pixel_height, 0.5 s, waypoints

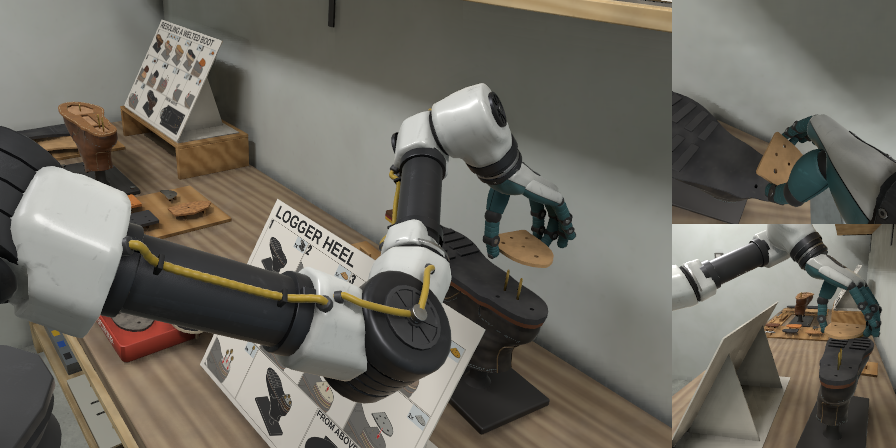R 270 392 762, 7 100 -2, 90 -5 42, 67, tips 15 9 124, 21 92 127, 4 90 126, -13 106 122, -28 104 102. Base. Camera 658, 2 44 90, 100 -4 0

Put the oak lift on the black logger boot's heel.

R514265237497487496485t499508500i500499500m499494499l500500500 B500500500
